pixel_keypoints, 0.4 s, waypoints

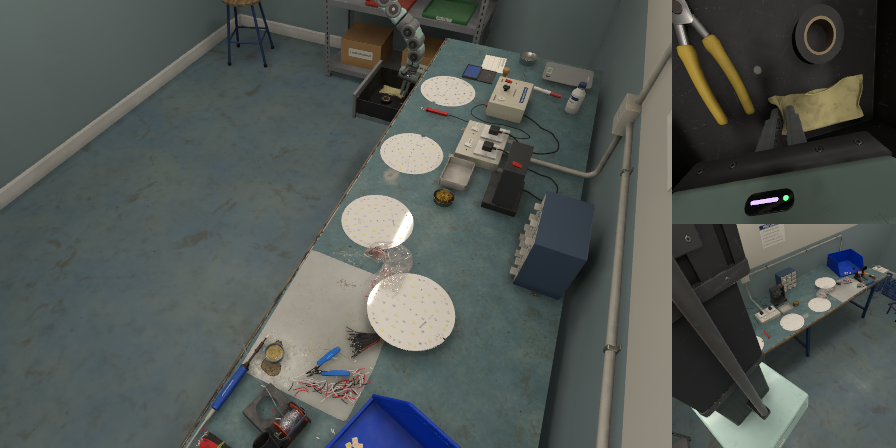R 376 -730 2502, -15 58 80, -89 -44 15, 10. Base. Camera 1939, 0 -65 -76

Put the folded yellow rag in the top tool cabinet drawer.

R573276498570306498563302499 B500500500
